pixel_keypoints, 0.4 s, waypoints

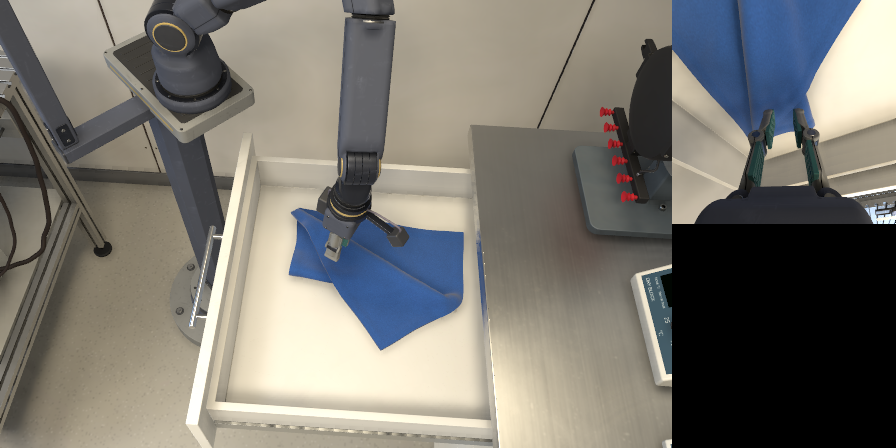R 3 37 1035, -13 52 84, -48 71 -52, 24. Camera 1725, 2 -55 -83

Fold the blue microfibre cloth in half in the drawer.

R553581438555622440535643447
